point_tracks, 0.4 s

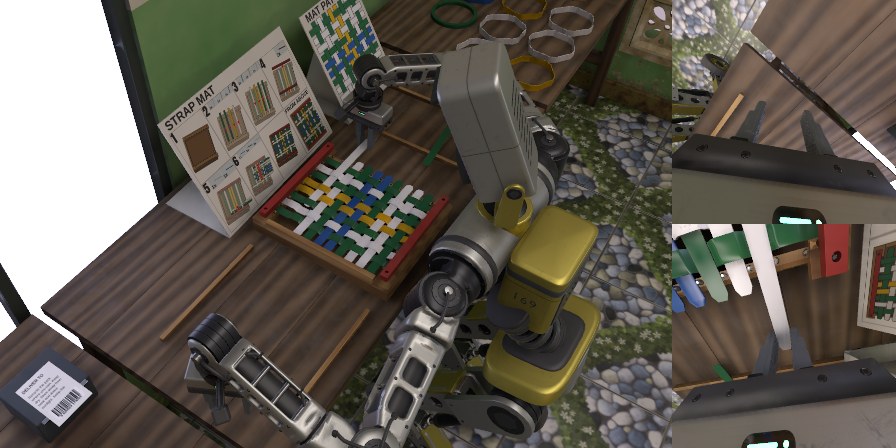R 73 -201 1699, 0 65 76, -83 -42 36, 18. L -180 307 1187, 0 65 76, -99 -8 7, 50. Base. Camera 1206, 0 -65 -76
0: (366.7, 102.2, 1.609)
1: (371.5, 143.8, 1.693)
2: (358.2, 137.8, 1.706)
10: (220.7, 368.1, 1.096)
11: (209.6, 400.6, 1.190)
12: (249.8, 404.8, 1.185)
base: (0.000, 0.000, 0.000)

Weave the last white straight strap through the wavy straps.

0: (364.4, 104.5, 1.602)
1: (368.5, 145.8, 1.686)
2: (356.7, 140.5, 1.699)
